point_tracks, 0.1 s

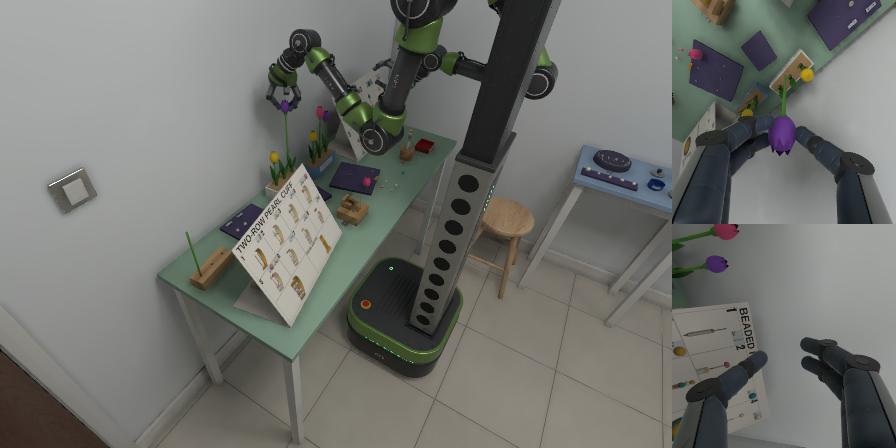R 165 -578 1497, -84 -24 48, -12 -78 -61, 36, tips 0 -27 145, 12 26 147, -12 26 147. L -173 -399 1297, -7 54 84, -99 7 -13, 21, tips 0 19 145, 12 -18 146, -12 -20 146. Base. Camera 983, 3 -73 -68
0: (406.2, 76.0, 1.439)
1: (377.8, 81.4, 1.514)
2: (377.1, 66.7, 1.480)
3: (0.000, -0.027, 0.145)
4: (0.012, 0.026, 0.147)
5: (-0.012, 0.026, 0.147)
10: (281.8, 73.4, 1.197)
11: (277.4, 104.6, 1.294)
12: (289.7, 104.2, 1.300)
13: (0.000, 0.019, 0.145)
14: (0.012, -0.018, 0.146)
15: (-0.012, -0.020, 0.146)
base: (0.000, 0.000, 0.000)

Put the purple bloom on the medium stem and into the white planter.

10: (284.1, 70.2, 1.249)
11: (282.2, 100.3, 1.348)
12: (289.7, 100.1, 1.351)
13: (0.000, 0.008, 0.141)
14: (0.012, -0.008, 0.141)
15: (-0.012, -0.010, 0.143)
